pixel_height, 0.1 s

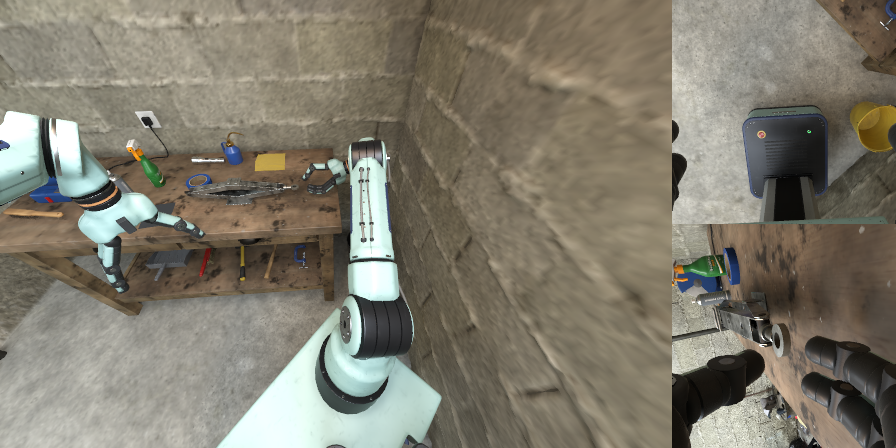R -121 647 813, -92 39 -7, 40 90 -16, 29, tips 0 -26 177, 15 25 179, -15 25 178. L -416 455 300, 0 100 0, 65 0 76, 152, tips 0 92 177, 15 -91 178, -15 -91 178. Camera 725, 0 75 66, 100 0 0

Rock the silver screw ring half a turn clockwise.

R310178097500500500504t500498500i500503500m500503500
